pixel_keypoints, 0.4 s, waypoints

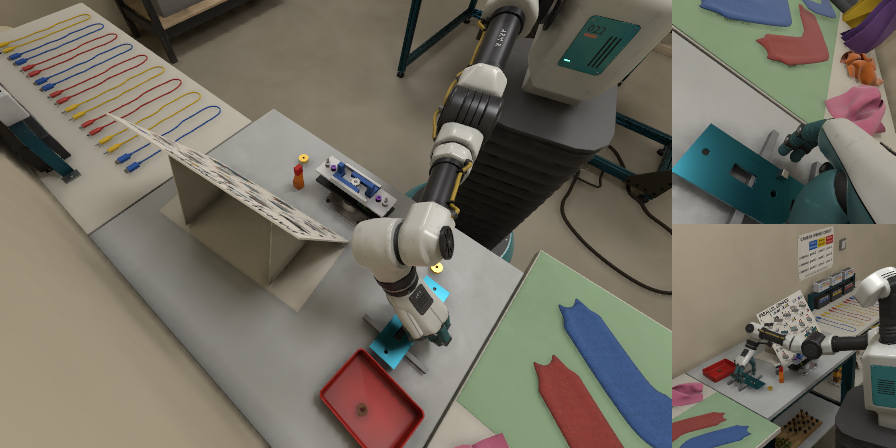R 152 178 588, -1 50 87, 74 59 -33, 74, tips 15 3 124, 24 91 125, 6 93 125, -10 40 66, -21 39 60. Base. Camera 630, 2 -50 -87

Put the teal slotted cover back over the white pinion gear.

R593613522562621510590658525t500514500i500488500m500488500r500500499l499501499 B500500500
